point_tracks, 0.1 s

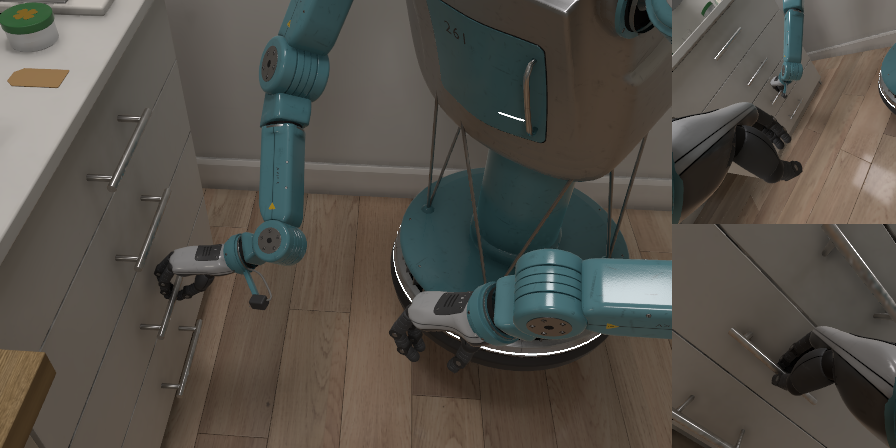R -271 118 1140, -46 60 66, -88 -38 -28, 2, tips 15 42 124, 21 58 125, 5 59 124. L 122 160 820, 1 71 70, 87 35 -36, 33, tips 15 -23 125, 21 -71 125, 4 -71 126. Camera 1227, -1 -71 -71
0: (198.9, 252.2, 1.062)
1: (182.0, 294.5, 1.143)
2: (169.6, 289.9, 1.137)
3: (0.015, 0.042, 0.124)
4: (0.021, 0.058, 0.125)
5: (0.005, 0.059, 0.124)
10: (445.3, 291.0, 0.736)
11: (454.8, 362.7, 0.811)
12: (415.4, 344.8, 0.830)
13: (0.015, -0.023, 0.125)
14: (0.021, -0.071, 0.125)
15: (0.004, -0.071, 0.126)

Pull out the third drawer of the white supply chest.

0: (198.7, 251.6, 1.060)
1: (181.2, 293.8, 1.141)
2: (170.0, 289.7, 1.136)
3: (0.019, 0.066, 0.112)
4: (0.020, 0.042, 0.118)
5: (0.005, 0.051, 0.121)
10: (445.6, 290.8, 0.736)
11: (455.1, 362.6, 0.811)
12: (415.4, 344.7, 0.830)
14: (0.021, -0.071, 0.126)
